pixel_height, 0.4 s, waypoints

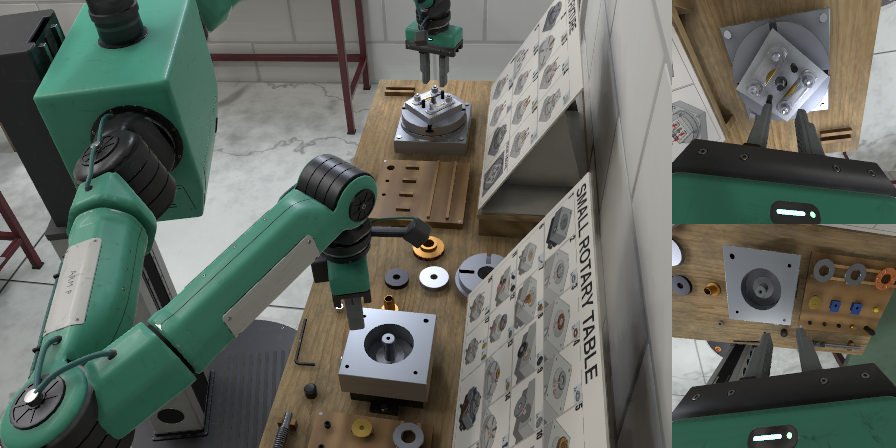R -58 702 601, 0 100 0, 7 0 -100, 30. L 123 782 1305, 0 100 0, -85 0 52, 29. Base. Camera 906, -8 67 74, 99 12 0

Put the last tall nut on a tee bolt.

R354309203500500500501 L411119121500449500501 B500500500
